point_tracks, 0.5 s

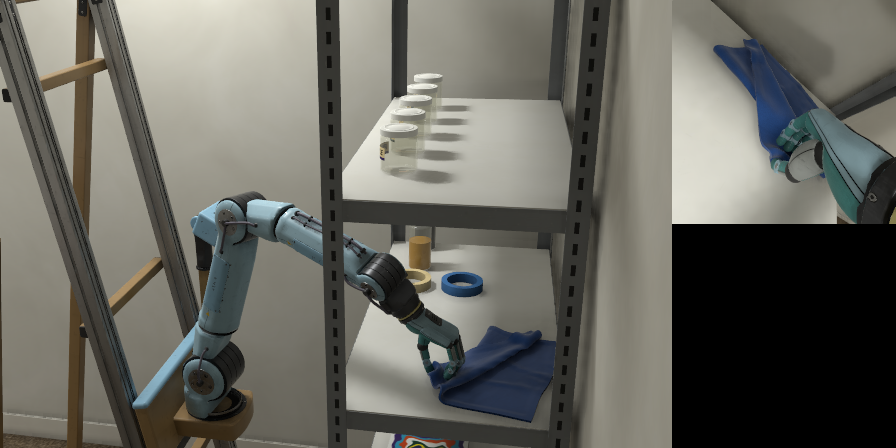R 213 294 1655, 5 94 34, 99 1 -16, 19, tips 15 28 125, 21 63 125, 4 61 125, -13 61 122, -28 64 109. Camera 1815, -2 -94 -34
0: (439.2, 313.8, 1.614)
1: (429.7, 366.4, 1.658)
2: (449.0, 367.2, 1.651)
3: (0.015, 0.028, 0.125)
4: (0.021, 0.063, 0.125)
5: (0.004, 0.061, 0.125)
6: (-0.013, 0.061, 0.122)
7: (-0.028, 0.064, 0.109)

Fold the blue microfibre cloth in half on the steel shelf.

0: (440.4, 315.0, 1.614)
1: (434.8, 367.7, 1.657)
2: (446.7, 368.2, 1.653)
3: (0.015, 0.037, 0.124)
4: (0.021, 0.055, 0.125)
5: (0.004, 0.054, 0.125)
6: (-0.013, 0.052, 0.122)
7: (-0.028, 0.054, 0.109)
